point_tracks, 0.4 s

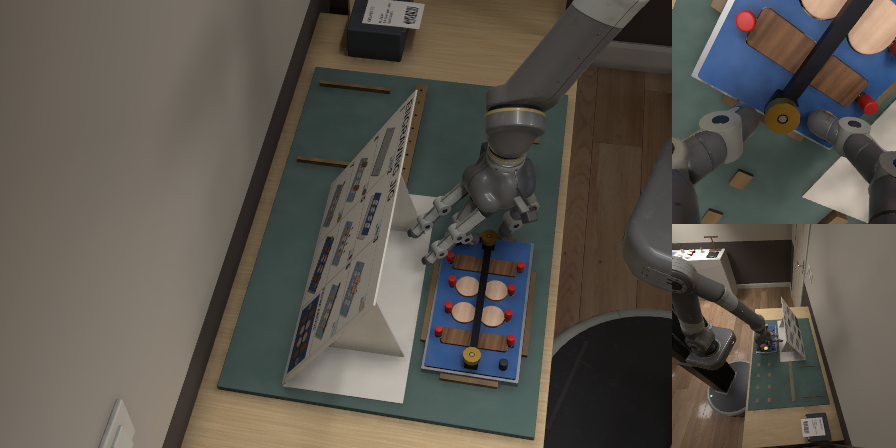R 258 12 1788, -2 64 77, -94 24 -23, 36, tips 0 -31 176, 30 123 158, 0 29 178, -30 124 158. Base. Camera 1487, -4 -62 -78
0: (499.0, 182.4, 1.695)
1: (504.0, 225.9, 1.794)
2: (473.4, 234.2, 1.781)
3: (0.000, -0.031, 0.176)
4: (0.030, 0.123, 0.158)
5: (0.000, 0.029, 0.178)
6: (-0.030, 0.124, 0.158)
base: (0.000, 0.000, 0.000)

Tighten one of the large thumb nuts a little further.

0: (500.0, 173.1, 1.677)
1: (505.0, 217.6, 1.776)
2: (474.1, 225.7, 1.763)
4: (0.030, 0.125, 0.157)
5: (0.000, 0.029, 0.179)
6: (-0.030, 0.124, 0.157)
